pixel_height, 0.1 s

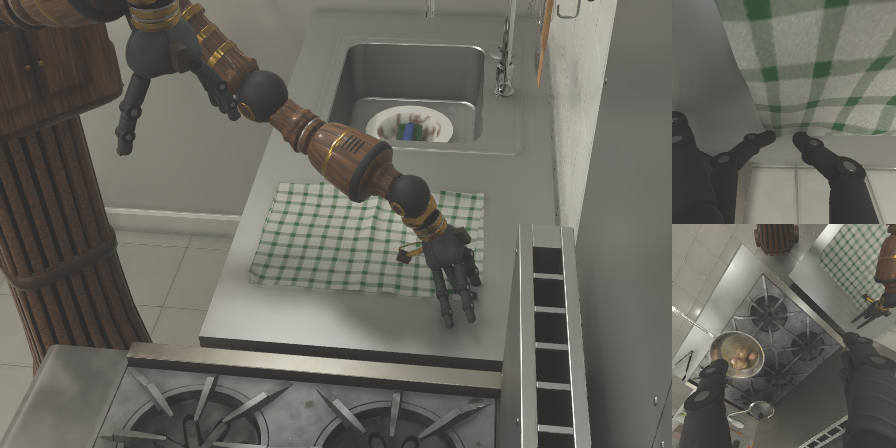R -238 642 985, 0 100 0, 80 0 60, 126, tips 0 -75 145, 23 74 147, 0 74 147, -23 74 147. L 207 1193 1227, 51 85 -14, 28 -1 96, 18, tips 0 19 145, 23 -102 129, 0 -17 147, -23 -103 129. Camera 1225, -3 64 77, 100 4 0

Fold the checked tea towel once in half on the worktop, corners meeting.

R176122583500500500500 L471286029500500501491t500495500i500499499m500505500r500501500
